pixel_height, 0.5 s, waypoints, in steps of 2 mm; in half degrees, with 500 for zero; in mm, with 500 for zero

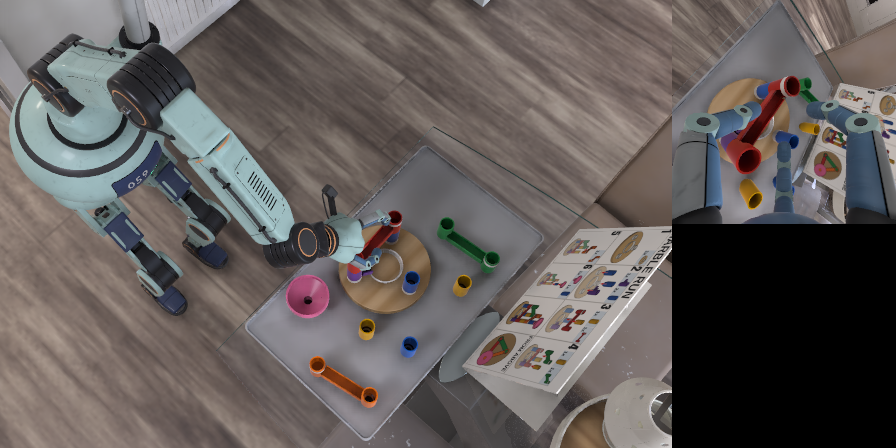R 78 1347 557, 59 71 38, 77 -36 -53, 58, tips 0 -37 147, 32 18 146, -32 19 146. Camera 2277, 0 92 39, 100 -1 0

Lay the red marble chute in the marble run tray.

R375236449500499500499i500500501m499500500
